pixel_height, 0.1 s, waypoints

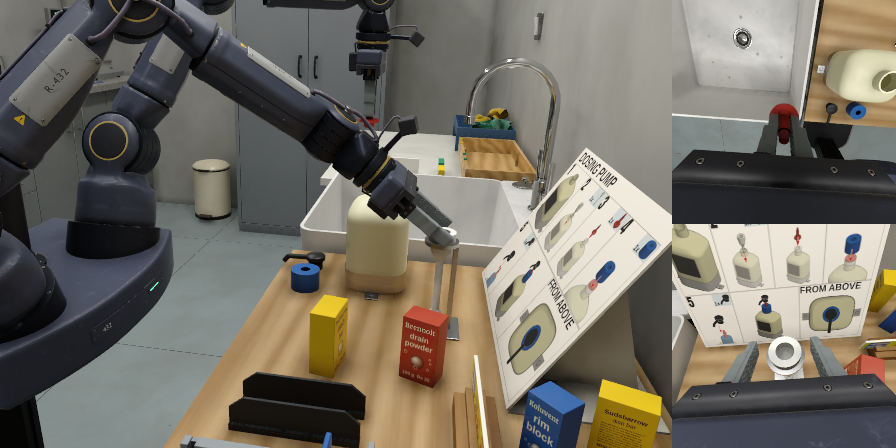R 171 285 783, 78 61 -13, -17 0 -99, 66. L 75 162 1156, 0 100 0, -18 0 -98, 14. Base. Camera 454, 1 34 94, 100 -3 0

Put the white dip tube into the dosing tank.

R442229169500501500460 L369109293500500501486 B500500500
